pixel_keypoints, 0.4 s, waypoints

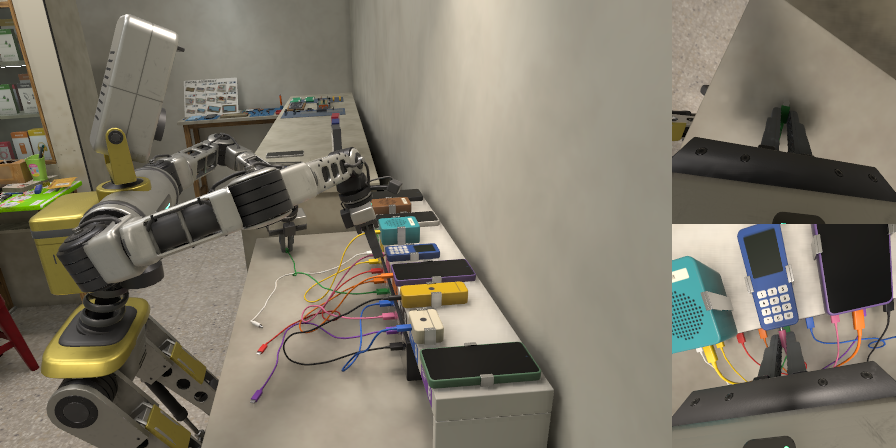R 89 58 1076, 34 87 35, 4 36 -93, 9. L -147 69 1459, -5 78 62, 94 -18 29, 11. Base. Camera 610, -6 -93 -37

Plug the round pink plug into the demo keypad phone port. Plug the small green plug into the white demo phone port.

R525466500543535496544540504 L449485501453532499447533501 B500500500
